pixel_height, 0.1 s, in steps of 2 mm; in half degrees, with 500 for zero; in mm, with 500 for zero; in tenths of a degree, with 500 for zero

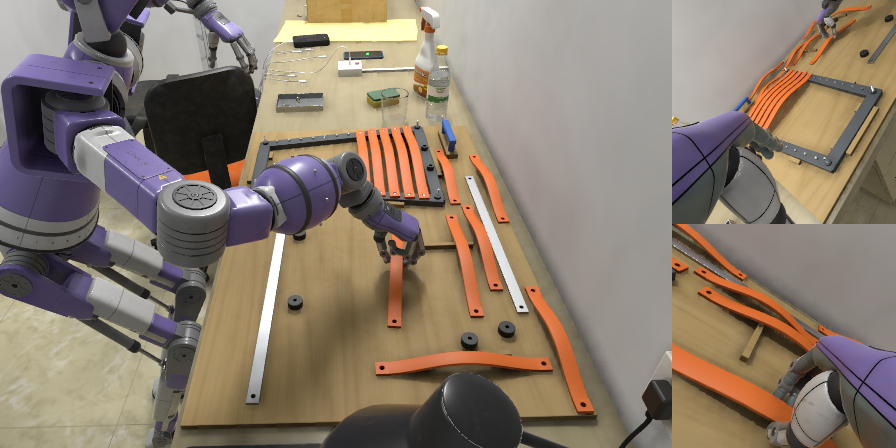R 99 669 762, 0 100 0, 99 0 -12, 19, tips 15 29 124, 23 64 125, 6 64 125, -10 37 63. L -297 494 1346, 0 100 0, -90 0 43, 96, tips 15 12 123, 21 -106 124, 4 -106 125, -13 -107 122. Base. Camera 1479, -2 61 79, 100 3 0

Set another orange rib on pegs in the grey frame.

R396253410500500500485t501512497i500495499m500494497r500500499
